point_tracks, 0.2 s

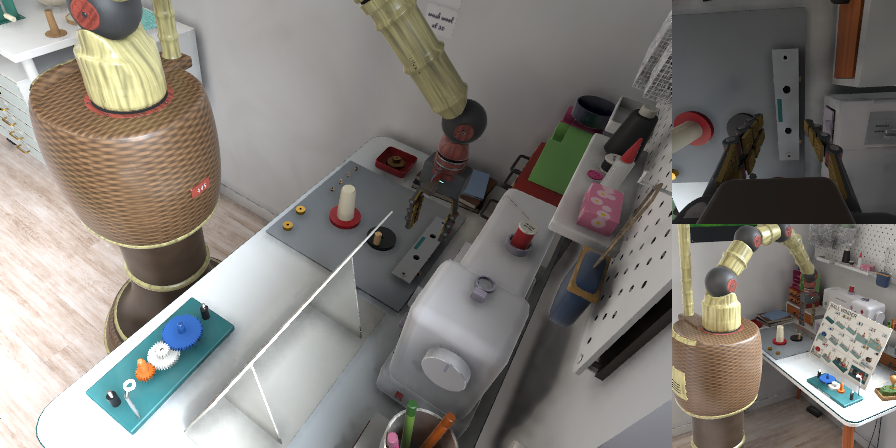R 213 4 1005, -10 71 70, 81 46 -35, 66. Base. Camera 1542, 8 -70 -71
0: (440.7, 185.2, 0.921)
1: (410.8, 216.4, 1.020)
2: (443.6, 233.6, 0.990)
base: (0.000, 0.000, 0.000)

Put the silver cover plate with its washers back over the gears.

0: (440.9, 196.8, 0.946)
1: (412.1, 226.3, 1.045)
2: (444.3, 243.2, 1.015)
